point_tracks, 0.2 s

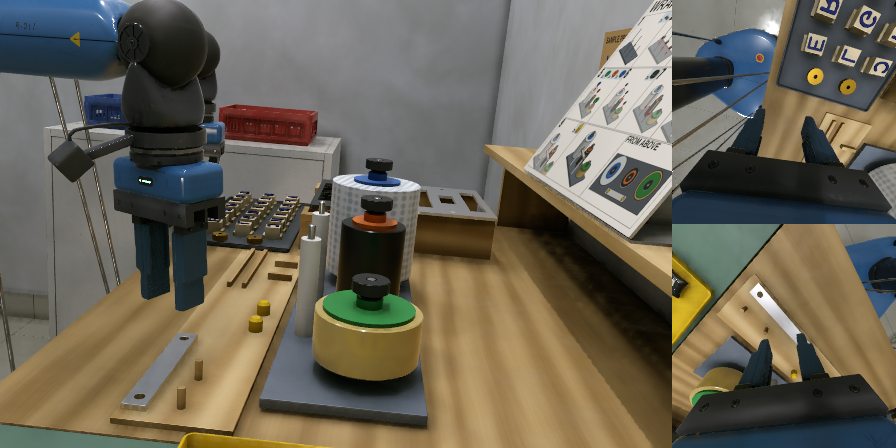R -155 61 601, -3 96 27, -83 -17 53, 36. L -230 -39 1002, -9 97 24, 100 8 5, 52. Base. Camera 303, 8 -97 -24
0: (166.4, 162.4, 0.569)
1: (192.2, 294.8, 0.586)
2: (151.2, 281.3, 0.616)
10: (191.4, 121.6, 0.973)
11: (212.1, 199.9, 1.004)
12: (166.0, 196.3, 1.000)
base: (0.000, 0.000, 0.000)

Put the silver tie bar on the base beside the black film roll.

0: (165.8, 179.4, 0.571)
1: (192.4, 310.1, 0.590)
2: (145.2, 298.1, 0.613)
10: (191.6, 121.5, 0.973)
11: (212.1, 199.8, 1.004)
12: (166.0, 196.1, 1.000)
